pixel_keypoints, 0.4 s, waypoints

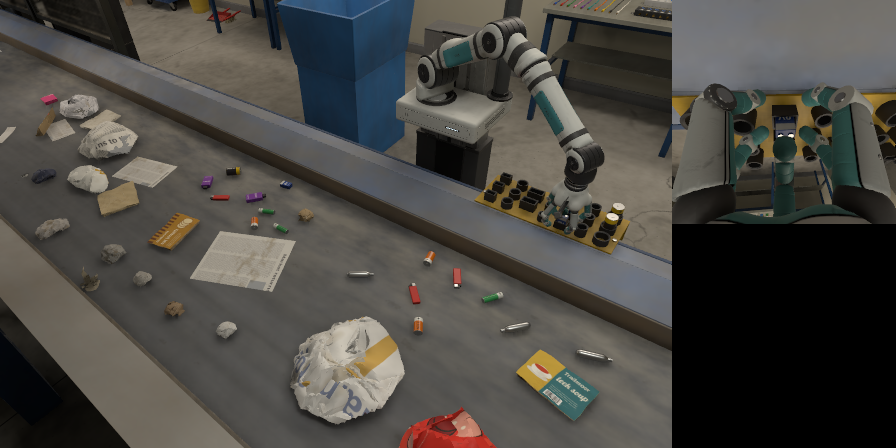R 677 -19 1450, 15 60 79, 3 -80 60, 48, tips 0 -47 147, 44 -15 147, 17 22 147, 13 -17 93, -27 -9 147. Base. Camera 1189, -8 -74 -66

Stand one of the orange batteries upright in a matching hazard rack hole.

R734436484728492483722462487i499500500m500501501r500500500l500500500 B500500500
